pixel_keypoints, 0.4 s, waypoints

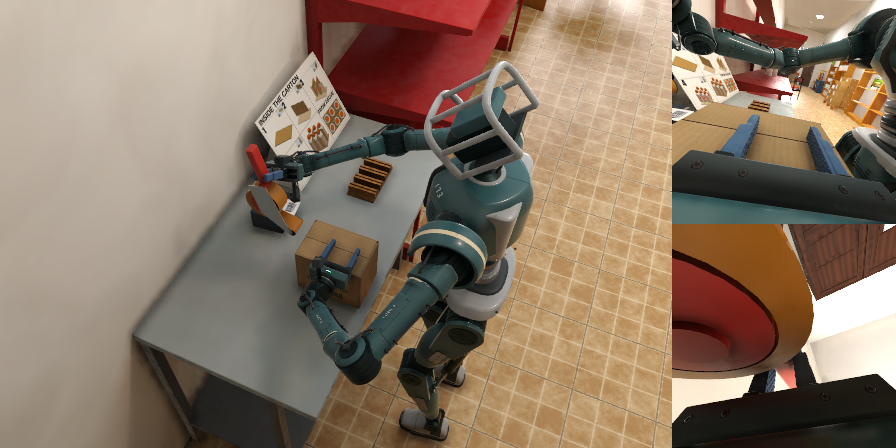R -199 -127 1643, -49 23 -84, 87 14 -47, 22. L 25 70 1734, 43 -70 58, 90 33 -27, 66. Base. Camera 2432, -1 -63 -78

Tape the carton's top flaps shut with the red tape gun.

R449420501421429499426431505 L489584502519544503495530501 B500500500
